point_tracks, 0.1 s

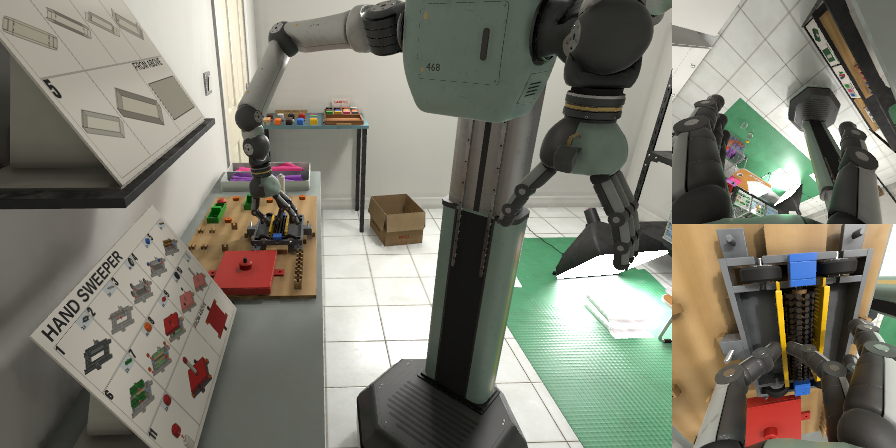R -196 -9 1334, 12 91 40, 99 -13 -1, 3, tips 0 -11 145, 23 78 144, 0 9 146, -23 80 145. L 294 10 570, 0 91 41, -72 -29 63, 126, tips 0 76 145, 23 -74 147, 0 -74 147, -23 -74 147. Base. Camera 1400, 0 -91 -41
0: (263.0, 182.8, 1.286)
1: (266.7, 220.6, 1.334)
2: (274.1, 219.6, 1.334)
3: (0.000, -0.011, 0.145)
4: (0.023, 0.078, 0.144)
5: (0.000, 0.009, 0.146)
6: (-0.023, 0.080, 0.145)
10: (583.6, 139.5, 0.521)
11: (507.3, 215.5, 0.616)
12: (625.9, 249.3, 0.524)
13: (0.000, 0.076, 0.145)
14: (0.023, -0.074, 0.147)
15: (0.000, -0.074, 0.147)
16: (-0.023, -0.074, 0.147)
base: (0.000, 0.000, 0.000)

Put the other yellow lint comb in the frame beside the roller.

0: (263.1, 182.5, 1.285)
1: (266.8, 220.3, 1.334)
2: (274.2, 219.4, 1.333)
3: (0.000, -0.011, 0.144)
5: (0.000, 0.010, 0.146)
6: (-0.023, 0.079, 0.145)
10: (583.7, 139.5, 0.520)
11: (507.3, 215.4, 0.616)
12: (625.9, 249.3, 0.524)
